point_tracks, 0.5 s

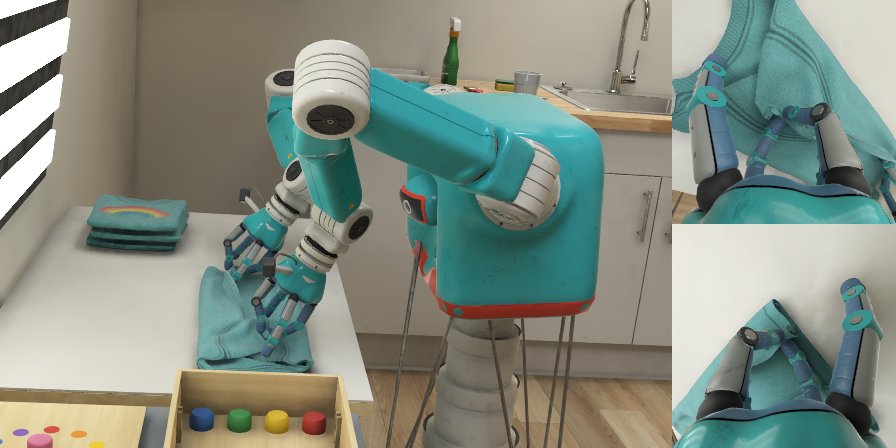R -187 81 1766, -64 74 18, 76 60 23, 0, tips 0 -8 121, 76 0 121, 0 4 118, -75 0 122. L -104 161 1471, -53 82 20, -84 -50 -20, 0, tips 0 8 120, 76 0 121, 0 -5 119, -76 0 122. Base. Camera 1343, 8 -96 -28
0: (274.0, 218.4, 1.744)
1: (227.9, 264.2, 1.763)
2: (236.6, 270.7, 1.768)
3: (0.000, -0.008, 0.121)
4: (0.076, 0.000, 0.121)
5: (0.000, 0.004, 0.118)
6: (-0.075, 0.000, 0.122)
10: (307.9, 265.0, 1.446)
11: (260.5, 326.2, 1.469)
12: (271.8, 332.5, 1.473)
13: (0.000, 0.008, 0.120)
14: (0.076, 0.000, 0.121)
15: (0.000, -0.005, 0.119)
16: (-0.076, 0.000, 0.122)
base: (0.000, 0.000, 0.000)

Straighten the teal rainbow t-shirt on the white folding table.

0: (274.7, 219.3, 1.744)
1: (228.7, 265.0, 1.764)
2: (237.3, 271.6, 1.768)
3: (0.000, 0.015, 0.102)
4: (0.075, 0.000, 0.122)
5: (0.000, -0.024, 0.092)
6: (-0.076, 0.000, 0.121)
10: (307.4, 267.2, 1.447)
11: (259.6, 328.1, 1.470)
12: (270.9, 334.4, 1.474)
13: (0.000, -0.015, 0.102)
14: (0.076, 0.000, 0.122)
15: (0.000, 0.023, 0.092)
